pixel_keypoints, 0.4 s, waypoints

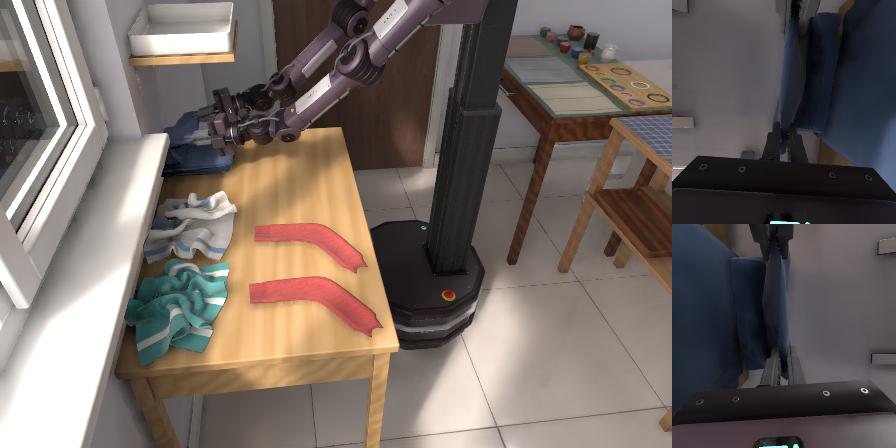R -424 -321 1508, -94 31 -12, -16 -74 -65, 8. L -410 -239 1409, -98 10 15, 17 75 64, 8. Base. Camera 1577, 0 -77 -64

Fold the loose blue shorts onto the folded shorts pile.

R397324500361344498359336502 L395364499355376497352368501 B500500500
